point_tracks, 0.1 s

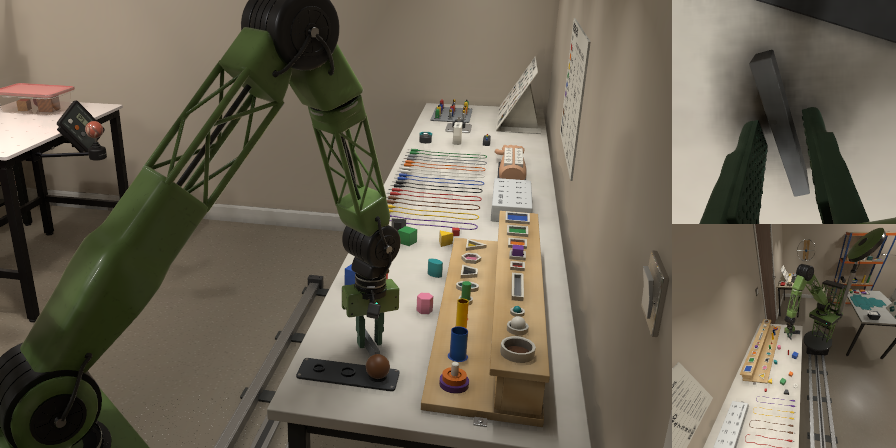R 71 256 1507, 0 92 39, -96 11 -26, 27. Base. Camera 826, 0 -92 -38
0: (369.4, 293.9, 1.461)
1: (379.1, 342.2, 1.513)
2: (358.0, 345.7, 1.501)
base: (0.000, 0.000, 0.000)

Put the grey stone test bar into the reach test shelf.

0: (369.4, 295.3, 1.463)
1: (379.1, 343.5, 1.515)
2: (358.1, 347.1, 1.503)
